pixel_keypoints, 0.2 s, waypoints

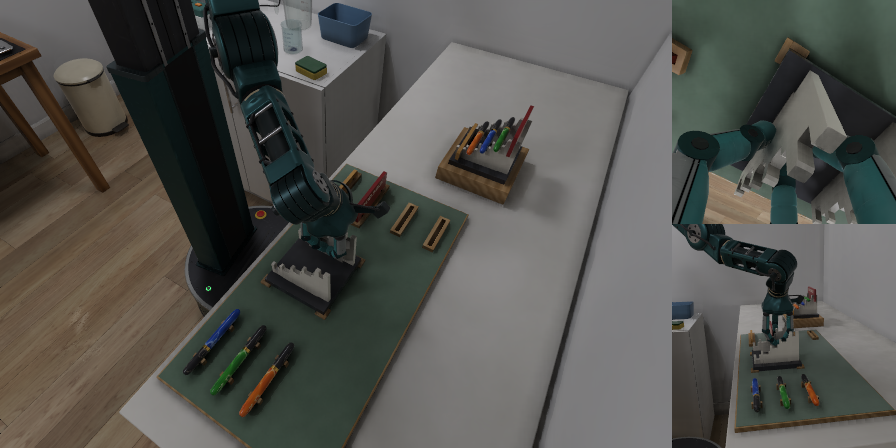R -14 43 771, -1 57 82, -51 70 -50, 3, tips 0 -16 153, 6 4 150, -5 3 151. Base. Camera 1526, 0 -63 -77

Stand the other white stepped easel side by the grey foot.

R491476501494526499490536503t500515492i487493492m515491489 B500500500
